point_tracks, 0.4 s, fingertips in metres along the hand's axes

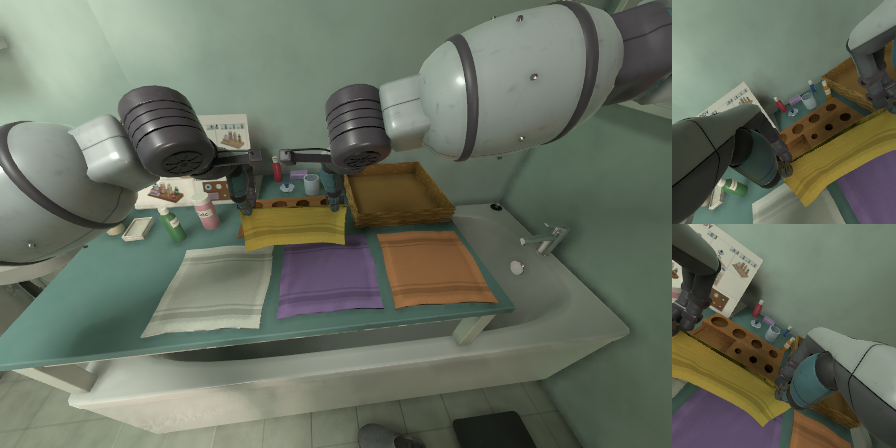R -4 -55 560, -1 69 72, -9 -72 69, 0, tips 22 46 154, 29 64 155, 7 61 154. L -200 -45 544, -1 69 72, 9 72 -69, 0, tips 21 -46 153, 28 -65 155, 6 -64 154. Base. Head -6 41. Camera 526, 0 -75 -66
0: (333.2, 153.0, 0.473)
1: (333.5, 202.2, 0.553)
2: (332.8, 196.5, 0.566)
3 thumb: (0.022, 0.046, 0.154)
4 index: (0.029, 0.064, 0.155)
5 middle: (0.007, 0.061, 0.154)
10: (230.3, 156.2, 0.457)
11: (245.9, 206.3, 0.537)
12: (247.4, 200.4, 0.551)
13 thumb: (0.021, -0.046, 0.153)
14 index: (0.028, -0.065, 0.155)
15 middle: (0.006, -0.064, 0.154)
base: (0.000, 0.000, 0.000)
head: (-0.099, 0.722)

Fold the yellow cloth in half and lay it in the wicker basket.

0: (333.6, 152.9, 0.472)
1: (333.8, 202.1, 0.552)
2: (333.1, 196.5, 0.566)
3 thumb: (0.026, 0.081, 0.138)
4 index: (0.028, 0.038, 0.143)
5 middle: (0.007, 0.052, 0.148)
10: (230.2, 156.1, 0.457)
11: (245.8, 206.3, 0.537)
12: (247.3, 200.4, 0.550)
13 thumb: (0.026, -0.079, 0.138)
14 index: (0.029, -0.044, 0.144)
15 middle: (0.007, -0.054, 0.149)
base: (0.001, -0.009, -0.002)
